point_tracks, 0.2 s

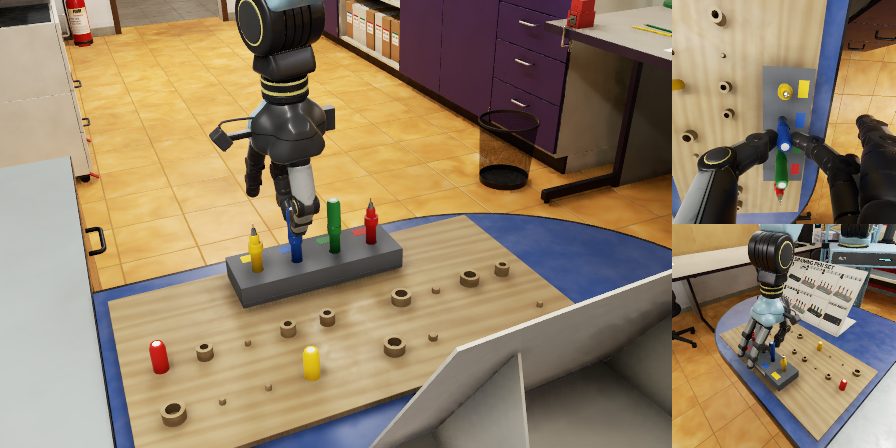R -60 -14 933, 2 84 54, -38 -49 78, 13, tips 0 -19 175, 30 101 174, 0 17 177, -30 98 175. Camera 566, -3 -87 -49
0: (287.3, 135.7, 0.868)
1: (296.5, 219.0, 0.920)
2: (288.8, 207.9, 0.946)
3: (0.000, -0.019, 0.175)
4: (0.030, 0.101, 0.174)
5: (0.000, 0.017, 0.177)
6: (-0.030, 0.098, 0.175)

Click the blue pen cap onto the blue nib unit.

0: (287.4, 136.7, 0.869)
1: (295.7, 218.7, 0.923)
2: (289.6, 209.9, 0.944)
3: (0.000, -0.020, 0.175)
5: (0.000, 0.016, 0.177)
